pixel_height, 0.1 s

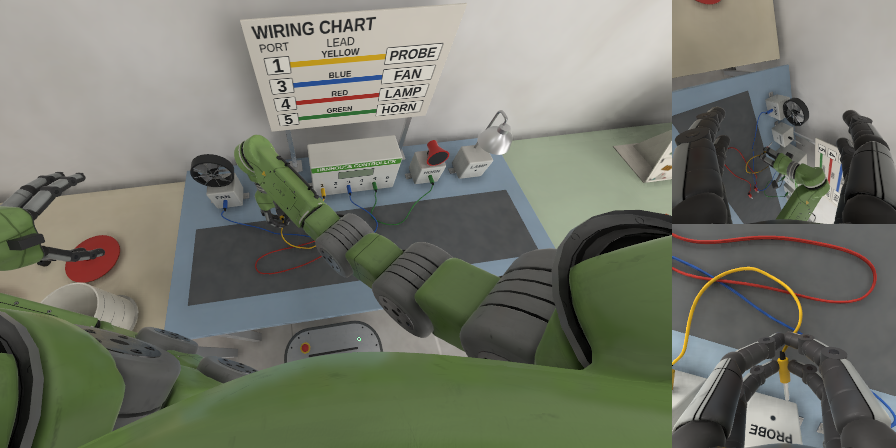R -168 713 381, 8 99 -14, -89 0 -46, 0, tips 18 -5 147, 18 6 148, -18 11 147, -18 -13 147. L -486 427 231, 1 71 71, 4 -71 70, 126, tips 18 74 147, 18 -74 147, -18 -74 147, -18 74 147. Base. Head -9 63. Camera 775, 0 89 45, 100 0 0

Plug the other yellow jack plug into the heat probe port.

R279217060501516500500t500509496i500486494m500488495r500512495 L077216349500500500500 B500500500
